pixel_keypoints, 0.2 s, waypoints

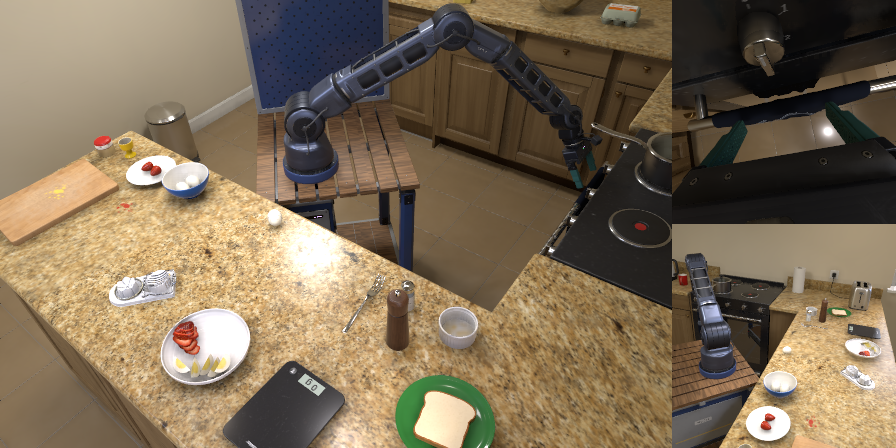R 859 -166 1827, 45 83 32, -63 55 -55, 110. Camera 1965, -8 -74 -67

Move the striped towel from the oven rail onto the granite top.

R738385500755416501741445501
